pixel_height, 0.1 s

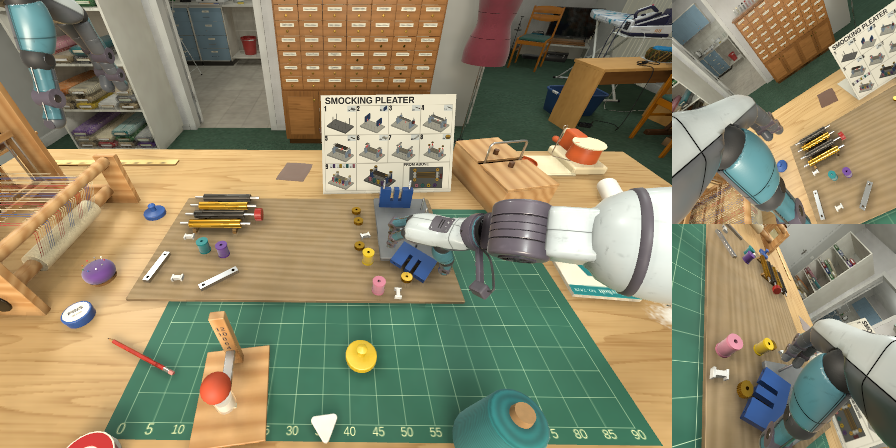R 185 499 466, 7 93 37, -79 -17 58, 104, tips 21 -4 153, 33 120 155, 9 120 155. L -360 150 451, 0 100 0, 0 0 -100, 119, tips 21 14 152, 30 -130 154, 6 -130 154. Base. Head 0 41. Camera 583, 0 66 75, 100 0 0

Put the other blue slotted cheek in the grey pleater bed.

R416254074t500500500i500500500m500500500 L087094433 B500500500 E500501
